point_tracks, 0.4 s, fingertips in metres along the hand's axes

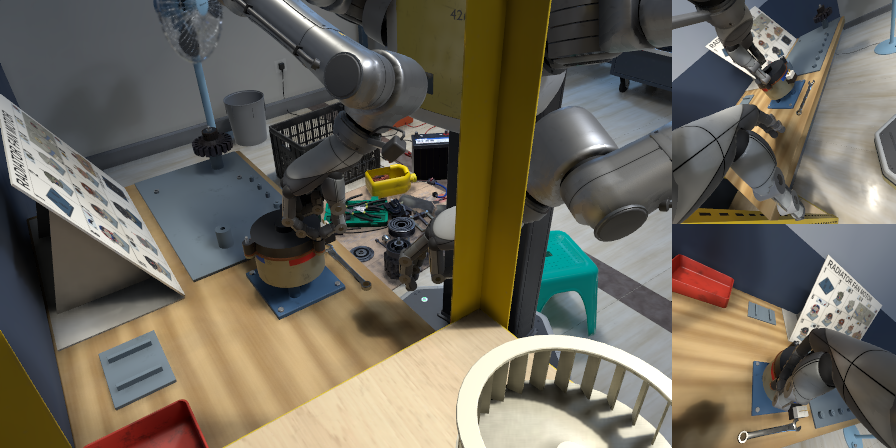R -24 16 771, 8 82 57, -100 9 2, 0, tips 18 42 123, 19 58 123, 7 49 68, -11 47 61. L 164 76 726, 9 82 57, 97 5 -22, 104, tips 9 10 133, 26 -112 134, 7 -112 135, -11 -43 71. Base. Camera 553, -8 -82 -56
0: (308.4, 159.2, 0.703)
1: (324.9, 233.4, 0.771)
2: (310.9, 234.6, 0.771)
3 thumb: (0.018, 0.042, 0.123)
4 index: (0.019, 0.058, 0.123)
5 middle: (0.007, 0.049, 0.068)
6 ring: (-0.011, 0.047, 0.061)
10: (461.5, 204.7, 0.658)
11: (505.4, 283.2, 0.713)
12: (410.9, 276.4, 0.740)
13 thumb: (0.009, 0.010, 0.133)
14 index: (0.026, -0.112, 0.134)
15 middle: (0.007, -0.112, 0.135)
16 ring: (-0.011, -0.043, 0.071)
base: (0.000, 0.000, 0.000)

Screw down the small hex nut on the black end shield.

0: (308.3, 159.7, 0.704)
1: (324.4, 234.9, 0.770)
2: (310.8, 234.0, 0.774)
3 thumb: (0.019, 0.052, 0.120)
4 index: (0.020, 0.052, 0.120)
5 middle: (0.007, 0.049, 0.069)
10: (461.2, 204.6, 0.658)
11: (504.9, 283.1, 0.713)
12: (410.9, 276.3, 0.740)
13 thumb: (0.008, 0.010, 0.133)
15 middle: (0.007, -0.113, 0.135)
